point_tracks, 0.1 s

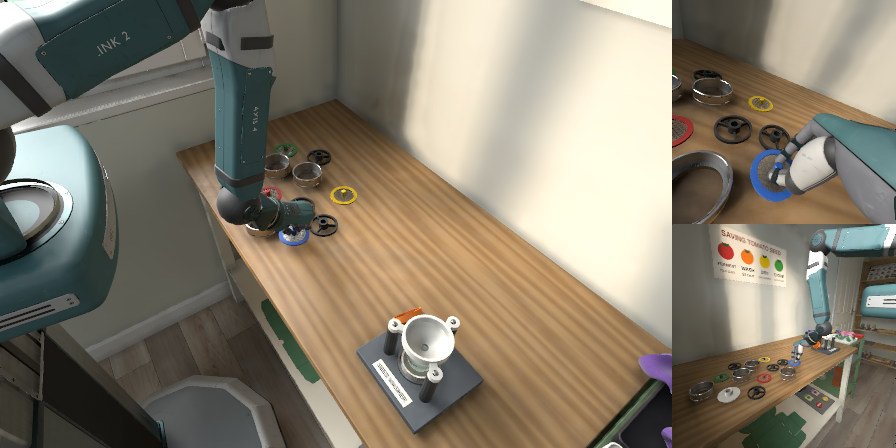R -96 12 911, -13 44 89, 93 -26 26, 2, tips 15 34 124, 16 57 125, 7 44 65. Camera 718, 0 -69 -72
0: (295.5, 203.2, 0.805)
1: (289.1, 229.4, 0.909)
2: (298.0, 227.0, 0.914)
3: (0.015, 0.034, 0.124)
4: (0.016, 0.057, 0.125)
5: (0.007, 0.044, 0.065)

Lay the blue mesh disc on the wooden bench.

0: (296.4, 209.6, 0.815)
1: (290.5, 234.8, 0.919)
2: (298.7, 232.6, 0.924)
3: (0.015, 0.038, 0.123)
4: (0.016, 0.052, 0.124)
